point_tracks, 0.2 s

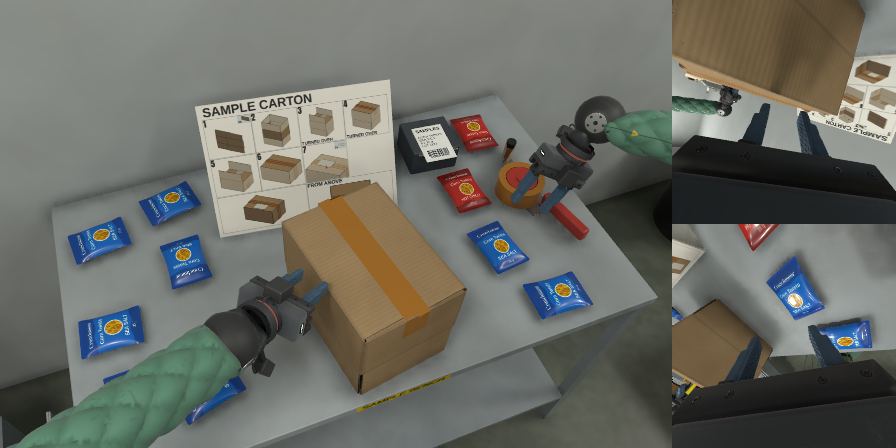R 401 -46 1228, -43 71 55, 90 27 35, 66. L -45 98 988, 50 -32 80, -84 -39 37, 39. Base. Camera 1110, 2 -60 -80
0: (568.3, 155.5, 1.162)
1: (513.9, 194.8, 1.213)
2: (546.6, 206.7, 1.243)
10: (264.7, 314.5, 0.891)
11: (293.4, 274.8, 0.999)
12: (322.9, 289.9, 0.977)
base: (0.000, 0.000, 0.000)

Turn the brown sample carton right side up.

0: (560.3, 157.4, 1.165)
1: (504.8, 196.2, 1.206)
2: (539.4, 212.7, 1.234)
10: (255.1, 317.4, 0.896)
11: (287.2, 275.3, 1.001)
12: (317.5, 292.8, 0.975)
